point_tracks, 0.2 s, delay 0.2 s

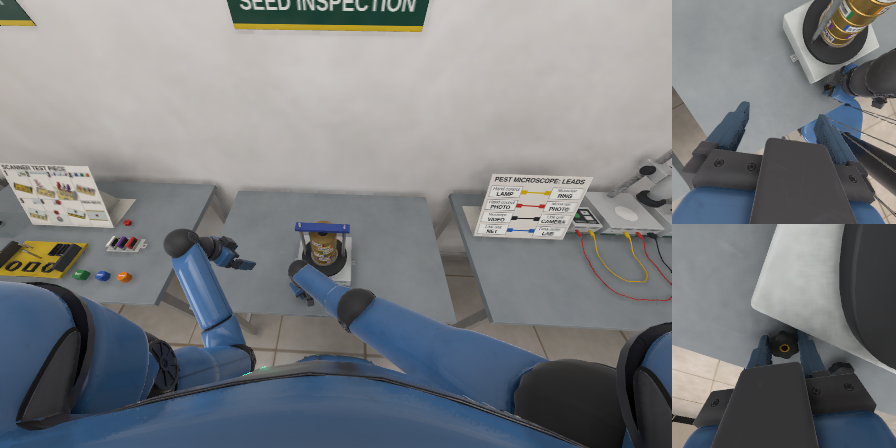R -126 291 951, 0 59 81, 82 -46 33, 39. L -321 111 764, 28 28 92, 75 53 -39, 94. Base. Camera 1719, 0 -59 -81
0: (301.9, 280.9, 0.854)
1: (299.2, 295.5, 0.942)
2: (311.3, 287.7, 0.961)
10: (213.4, 249.5, 0.654)
11: (250.9, 265.6, 0.742)
12: (231.2, 245.9, 0.786)
base: (0.000, 0.000, 0.000)

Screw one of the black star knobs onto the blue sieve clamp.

0: (300.8, 278.2, 0.831)
1: (299.4, 293.1, 0.920)
2: (309.3, 285.7, 0.938)
10: (213.5, 249.5, 0.654)
11: (251.0, 265.6, 0.742)
12: (231.2, 245.9, 0.786)
